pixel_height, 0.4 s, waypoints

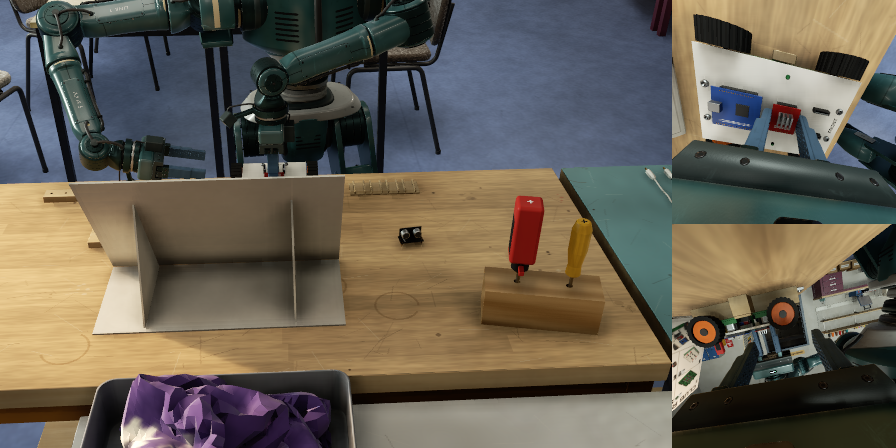R -284 759 1426, 97 21 14, -15 0 99, 74. L -127 760 1388, 0 100 0, -5 0 100, 35. Base. Camera 844, 0 54 84, 100 0 0

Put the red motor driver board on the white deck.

R199164085 L272173084501499500515 B500500500
